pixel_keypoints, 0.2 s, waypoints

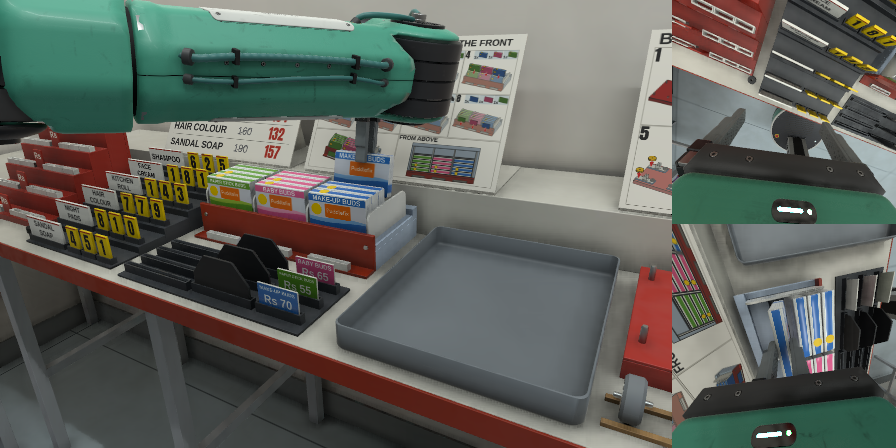R 54 -126 929, -6 97 22, -53 16 -83, 18. L -577 -232 980, 5 93 37, 94 8 -32, 110. Base. Camera 1226, -5 -93 -38

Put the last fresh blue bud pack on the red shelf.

R533329513532425510524427515 L188224500 B500500500
